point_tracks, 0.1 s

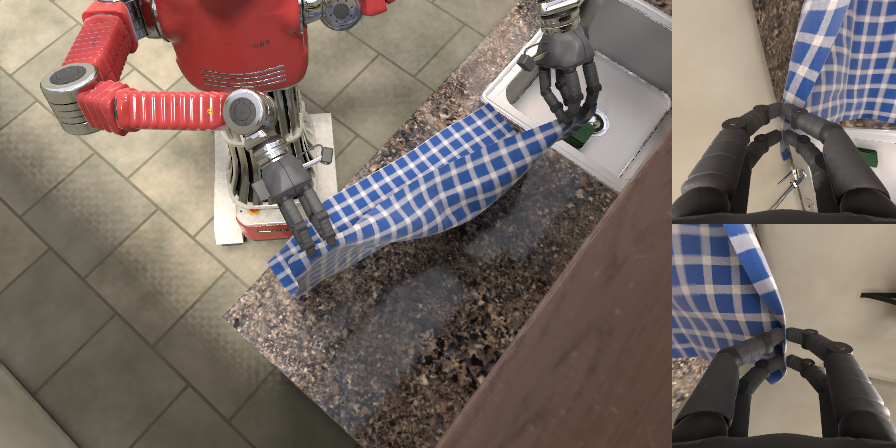R -27 33 843, 46 89 5, 18 -4 -98, 0, tips 18 -6 145, 18 8 145, -18 9 146, -18 -7 145. L 421 -202 934, 33 82 47, -36 -35 86, 0, tips 18 2 147, 18 -7 148, -18 -9 148, -18 6 148. Camera 1990, 0 -36 -93
0: (283.8, 177.0, 0.837)
1: (317.3, 243.3, 0.853)
2: (319.1, 243.3, 0.833)
3: (0.018, -0.006, 0.145)
4: (0.018, 0.008, 0.145)
5: (-0.018, 0.009, 0.146)
6: (-0.018, -0.007, 0.145)
10: (562.0, 44.5, 0.878)
11: (566.1, 109.2, 0.943)
12: (574.5, 111.0, 0.926)
13: (0.018, 0.002, 0.147)
14: (0.018, -0.007, 0.148)
15: (-0.018, -0.009, 0.148)
16: (-0.018, 0.006, 0.148)

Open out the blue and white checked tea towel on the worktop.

0: (281.9, 169.2, 0.814)
1: (316.3, 237.5, 0.829)
2: (318.2, 237.4, 0.810)
3: (0.019, 0.015, 0.133)
4: (0.018, -0.023, 0.126)
5: (-0.018, -0.023, 0.125)
6: (-0.018, 0.024, 0.125)
10: (567.4, 33.8, 0.855)
11: (571.4, 100.9, 0.920)
12: (580.1, 102.6, 0.903)
13: (0.018, -0.023, 0.131)
14: (0.018, 0.031, 0.121)
15: (-0.018, 0.029, 0.123)
16: (-0.018, -0.032, 0.122)
